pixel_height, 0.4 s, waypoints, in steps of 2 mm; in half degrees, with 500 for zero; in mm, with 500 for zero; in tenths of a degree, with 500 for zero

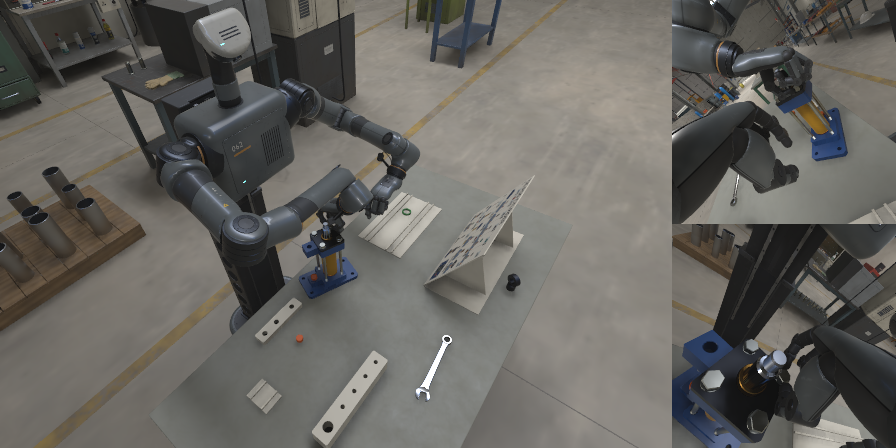R -61 856 848, -2 100 2, -61 -3 79, 8, tips 14 30 106, 25 64 109, 6 45 63, -14 43 56. L 82 862 912, -16 96 -22, 59 27 76, 13, tips 17 -25 123, 25 -67 125, 6 -44 74, -13 -40 67. Base. Camera 1839, -4 70 71, 100 6 0

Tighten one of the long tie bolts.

R330226493500462500501t500500500i500499500m500500500r500500500 L374213488500500500501t500500500i500500500m500500500r500500500 B500500500
